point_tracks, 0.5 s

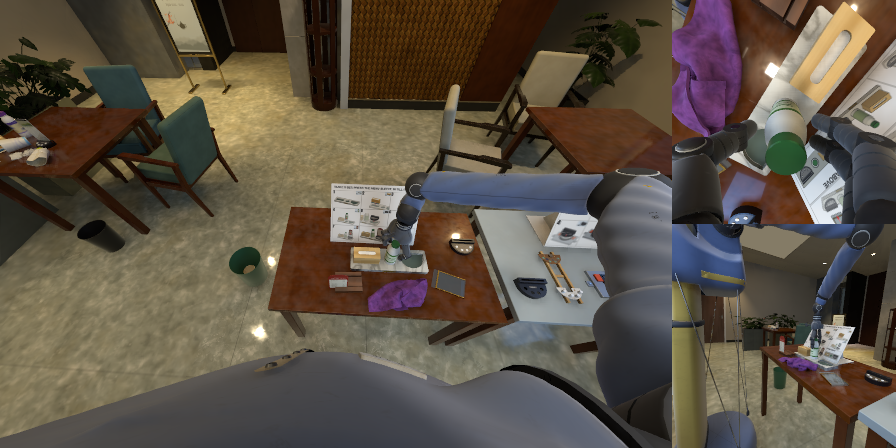R 256 110 986, 1 60 80, -46 -71 54, 70, tips 0 -47 176, 15 45 178, -15 46 178. Base. Camera 1741, 0 -60 -80
0: (399.0, 232.6, 0.890)
1: (399.3, 256.1, 0.962)
2: (387.1, 240.3, 1.010)
3: (0.000, -0.047, 0.176)
4: (0.015, 0.045, 0.178)
5: (-0.015, 0.046, 0.178)
base: (0.000, 0.000, 0.000)

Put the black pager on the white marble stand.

0: (401.7, 225.7, 0.854)
1: (399.8, 248.1, 0.933)
2: (390.9, 236.8, 0.967)
3: (0.000, -0.034, 0.177)
4: (0.015, 0.033, 0.178)
5: (-0.015, 0.035, 0.178)
